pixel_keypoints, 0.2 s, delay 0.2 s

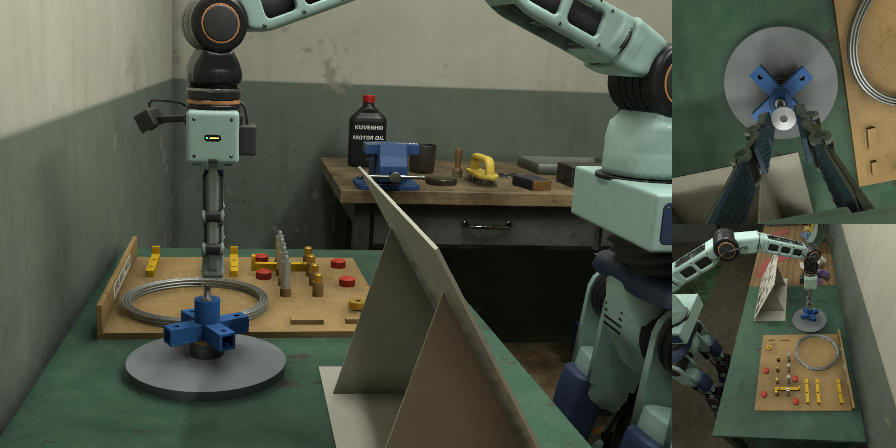R -152 40 990, -3 98 21, -13 -21 97, 27. Base. Camera 1249, 4 -98 -21

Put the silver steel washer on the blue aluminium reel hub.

R373411498372560501373548494 B500500500
